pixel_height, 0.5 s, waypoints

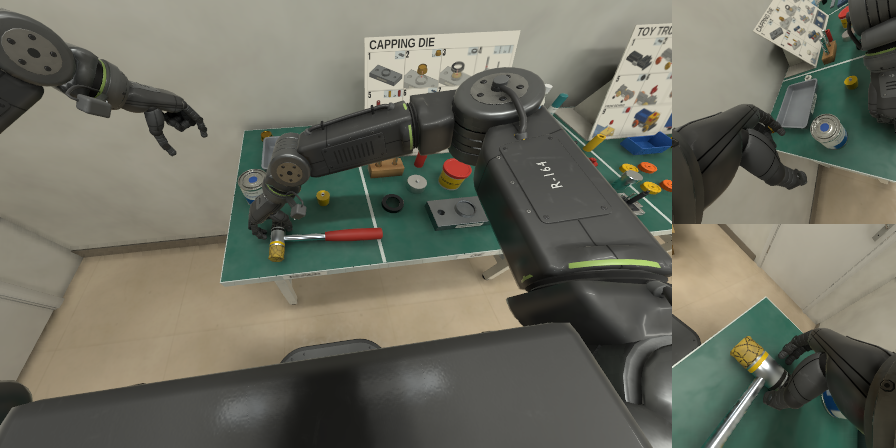R -140 452 277, 16 99 1, -98 16 -15, 48, tips 12 9 105, 20 69 105, 5 69 106, -9 34 55, -18 33 50. L -291 284 381, 0 100 0, -61 0 -79, 38, tips 13 -4 105, 13 -74 106, 5 -36 63, -8 -34 56, -17 -33 50. Base. Camera 486, 0 84 55, 100 0 0

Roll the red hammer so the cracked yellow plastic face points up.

R277233020500500499501t500500500i500500500m500500500r500500500l500500500 L187140202500500500499t500499500i500500500m500500500r500500500l500500499 B500501500
